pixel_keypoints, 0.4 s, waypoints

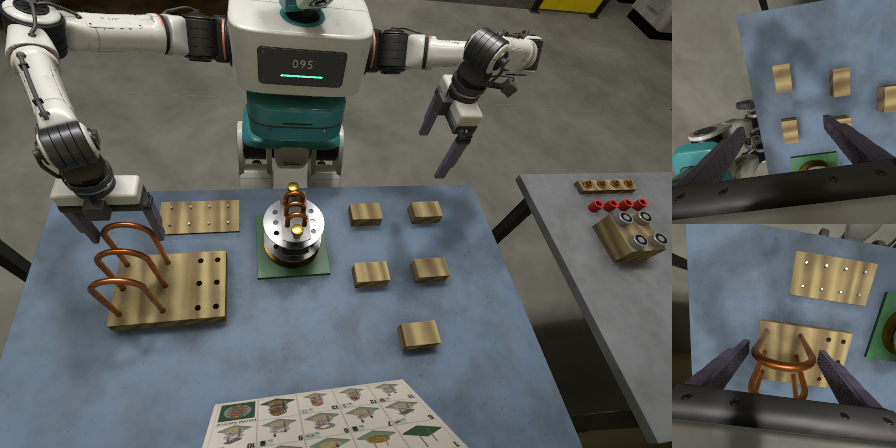R -431 22 738, -15 53 84, 98 -4 20, 112. L 233 -175 858, -15 53 84, 14 85 -51, 128. Base. Camera 872, 15 -53 -84

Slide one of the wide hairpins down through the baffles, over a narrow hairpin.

R277477538264526533331522532 L616332500604428498587357502 B500500500
